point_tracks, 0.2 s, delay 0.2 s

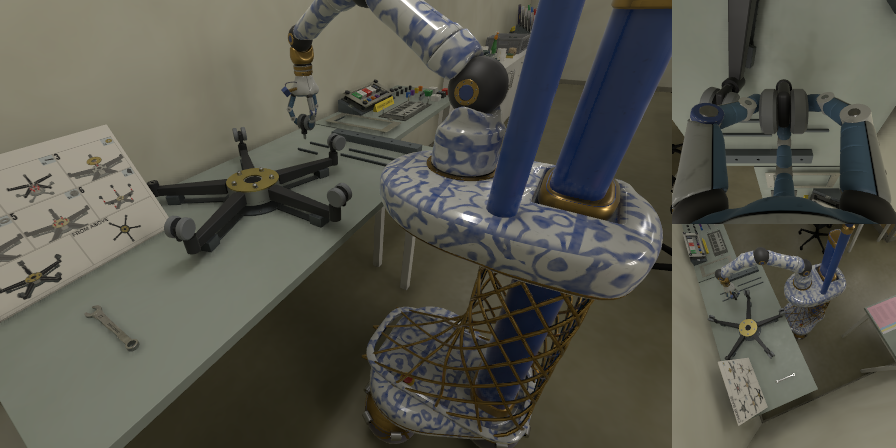R -98 -352 1142, 4 82 56, -42 -50 76, 37, tips 0 -32 145, 27 16 145, -14 8 145. Base. Camera 1296, -3 -83 -56
0: (303.3, 83.1, 1.074)
1: (309.5, 122.5, 1.120)
2: (303.5, 118.1, 1.164)
3: (0.000, -0.032, 0.145)
4: (0.027, 0.016, 0.145)
5: (-0.014, 0.008, 0.145)
base: (0.000, 0.000, 0.000)

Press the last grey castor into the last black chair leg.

0: (303.1, 83.0, 1.073)
1: (308.5, 121.8, 1.125)
2: (304.0, 118.5, 1.157)
3: (0.000, -0.011, 0.137)
4: (0.000, -0.002, 0.131)
5: (0.010, -0.004, 0.130)
base: (-0.002, 0.059, 0.000)
